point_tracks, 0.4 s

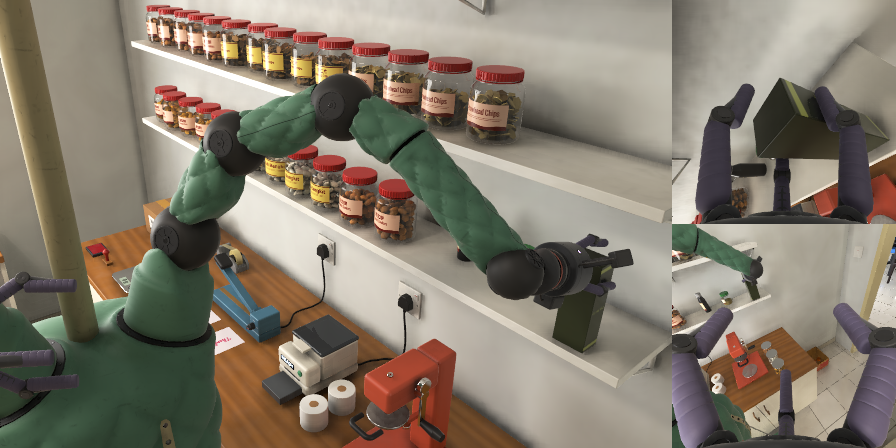R -262 115 571, 98 -1 19, 19 6 -98, 102. L 433 70 971, 75 1 66, 42 77 -48, 69. Camera 632, 0 -90 -43
0: (-66.0, 345.9, 0.548)
1: (83.8, 325.4, 0.631)
2: (51.9, 357.5, 0.511)
10: (557.4, 267.7, 0.892)
11: (609.9, 286.3, 0.949)
12: (576.4, 244.0, 0.992)

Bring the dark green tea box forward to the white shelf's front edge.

0: (-66.3, 346.0, 0.548)
1: (83.5, 325.4, 0.631)
2: (51.4, 357.4, 0.511)
10: (557.1, 267.8, 0.892)
11: (616.7, 294.6, 0.941)
12: (570.2, 236.9, 1.001)
